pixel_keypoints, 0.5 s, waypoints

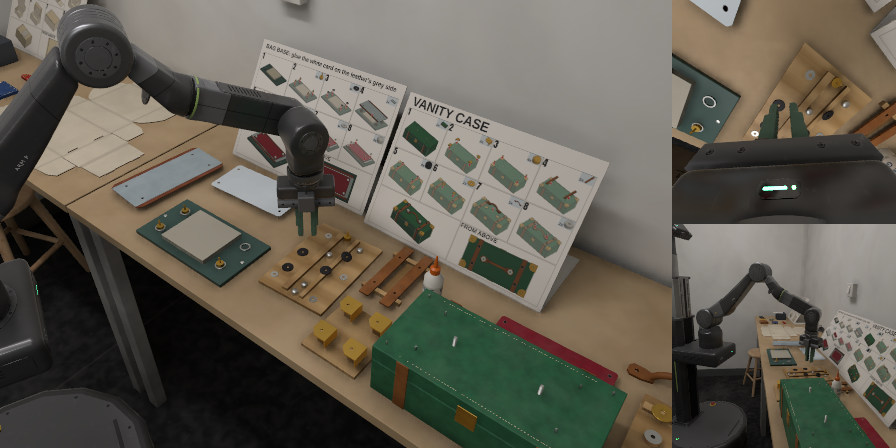R -59 10 1202, 0 77 64, 100 -4 5, 15. Base. Camera 834, 0 -77 -64

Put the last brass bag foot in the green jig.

R510428522502499521516498521
